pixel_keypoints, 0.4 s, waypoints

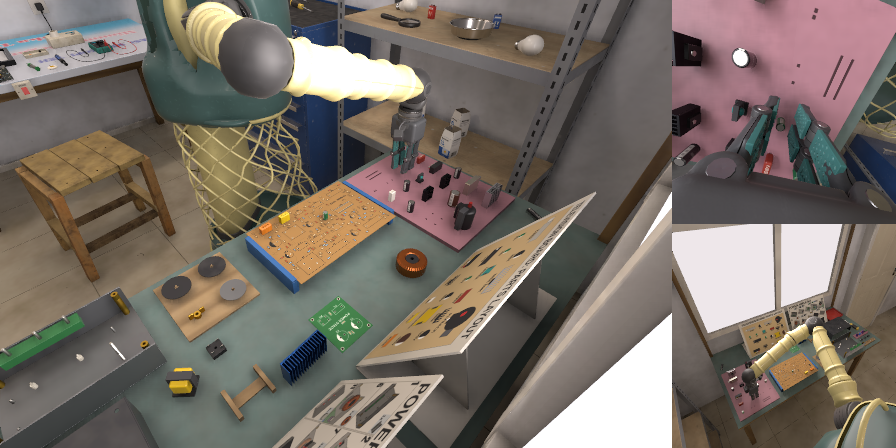R 199 -181 1066, 0 74 68, -69 -49 54, 24. Base. Camera 629, 0 -74 -68

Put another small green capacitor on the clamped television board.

R570360510569418512561411507 B500500500
